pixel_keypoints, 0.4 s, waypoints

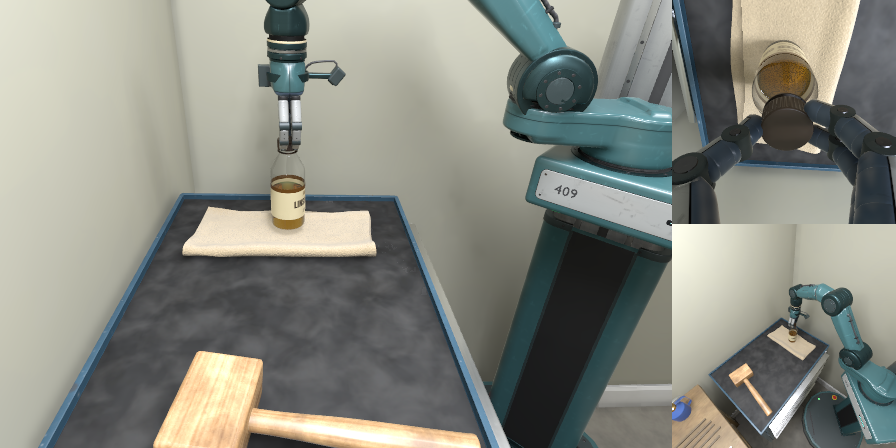R -79 -141 733, -4 87 49, 19 49 -85, 24, tips 0 -19 121, 10 19 123, -10 20 123. Camera 1316, 4 -87 -50

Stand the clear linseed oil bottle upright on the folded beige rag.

R450274515449380506451389524t500523490i500482494m500480492
